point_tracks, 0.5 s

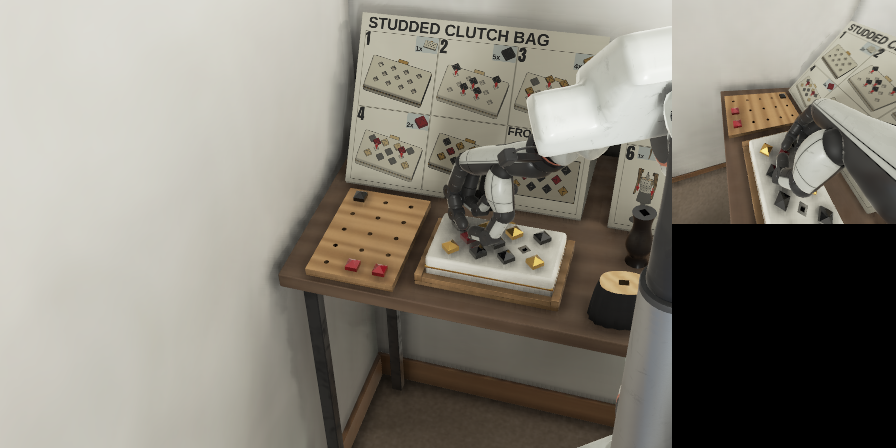R 207 16 1458, -20 86 48, -49 -51 71, 0, tips 24 51 155, 26 81 157, 9 62 105, -14 57 94, -30 55 84. Camera 1026, -9 -76 -65
0: (487.9, 165.7, 1.401)
1: (470.7, 236.7, 1.451)
2: (463.3, 230.2, 1.465)
3: (0.024, 0.051, 0.155)
4: (0.026, 0.081, 0.157)
5: (0.009, 0.062, 0.105)
6: (-0.014, 0.057, 0.094)
7: (-0.030, 0.055, 0.084)

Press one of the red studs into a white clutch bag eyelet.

0: (487.4, 168.4, 1.404)
1: (470.3, 239.1, 1.454)
2: (462.8, 232.6, 1.468)
3: (0.024, 0.054, 0.154)
4: (0.026, 0.078, 0.156)
6: (-0.014, 0.057, 0.093)
7: (-0.030, 0.056, 0.083)
